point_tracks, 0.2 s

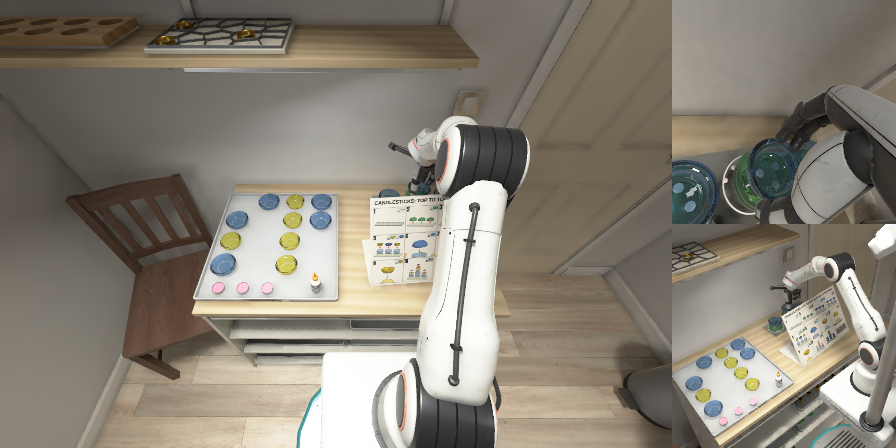R 325 -143 1037, -1 64 77, 64 -59 49, 78, tips 21 15 177, 34 115 178, 9 114 178, -14 61 79, -31 60 72. Base. Head 0 50. Camera 828, 0 -64 -77
0: (428.0, 160.3, 0.944)
1: (413.1, 192.6, 1.013)
2: (425.6, 179.3, 1.061)
3: (0.021, 0.015, 0.177)
4: (0.034, 0.115, 0.178)
5: (0.009, 0.114, 0.178)
6: (-0.014, 0.061, 0.079)
7: (-0.031, 0.060, 0.072)
base: (0.000, 0.000, 0.000)
head: (-0.001, 0.881)

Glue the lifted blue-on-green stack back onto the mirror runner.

0: (426.9, 164.6, 0.959)
1: (413.5, 195.0, 1.032)
2: (424.0, 183.7, 1.072)
3: (0.023, 0.034, 0.175)
4: (0.033, 0.106, 0.177)
5: (0.009, 0.106, 0.176)
7: (-0.030, 0.059, 0.073)
